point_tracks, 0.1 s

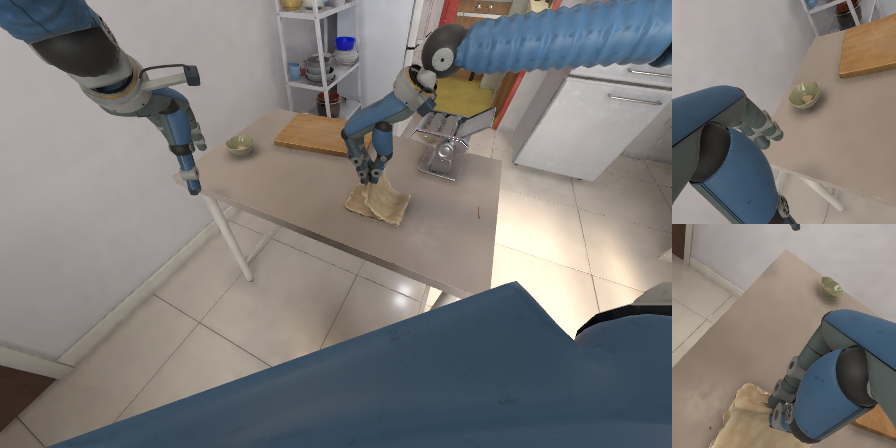R 87 -137 686, 10 70 71, -89 -26 38, 0, tips 27 58 199, 38 79 199, 7 78 199, -22 81 194. L -347 -151 612, 0 67 74, 32 71 -63, 154, tips 26 17 196, 37 -167 198, 7 -168 200, -22 -169 194. Camera 522, 0 -67 -75
0: (366.1, 131.6, 0.601)
1: (370.0, 174.0, 0.682)
2: (363.2, 172.7, 0.690)
3: (0.027, 0.058, 0.199)
4: (0.038, 0.079, 0.199)
5: (0.007, 0.078, 0.199)
6: (-0.022, 0.081, 0.194)
10: (169.8, 112.6, 0.522)
11: (192.2, 182.7, 0.557)
12: (195.1, 143.6, 0.667)
13: (0.026, 0.017, 0.196)
14: (0.037, -0.167, 0.198)
15: (0.007, -0.168, 0.200)
16: (-0.022, -0.169, 0.194)

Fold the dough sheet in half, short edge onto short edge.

0: (365.5, 131.7, 0.602)
1: (369.4, 173.9, 0.684)
2: (362.6, 172.6, 0.691)
3: (0.029, 0.088, 0.188)
4: (0.036, 0.064, 0.193)
5: (0.008, 0.073, 0.196)
10: (169.7, 112.7, 0.522)
11: (192.2, 182.8, 0.557)
12: (195.2, 143.6, 0.667)
